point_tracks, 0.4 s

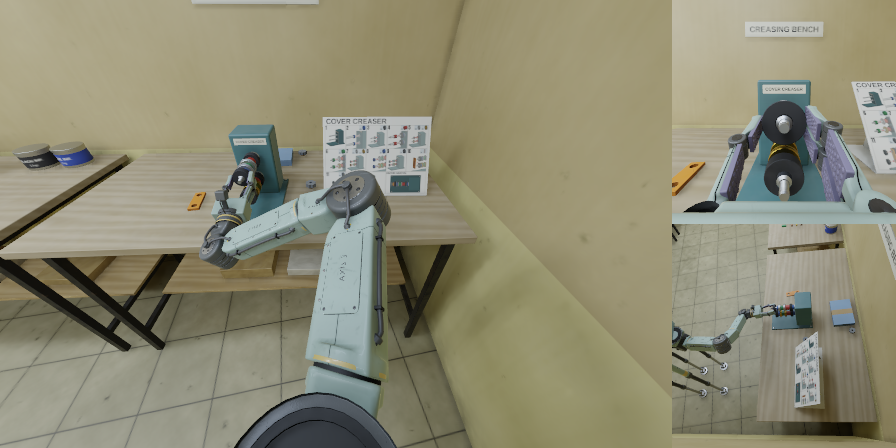R -289 -131 683, -5 -81 58, 100 -3 4, 52. Base. Head -12 40. Camera 505, 0 -76 -64
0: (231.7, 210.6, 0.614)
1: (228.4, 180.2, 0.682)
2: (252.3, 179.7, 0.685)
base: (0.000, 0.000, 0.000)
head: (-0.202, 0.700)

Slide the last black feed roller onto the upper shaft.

0: (233.0, 208.1, 0.622)
1: (231.3, 178.3, 0.691)
2: (251.7, 177.9, 0.693)
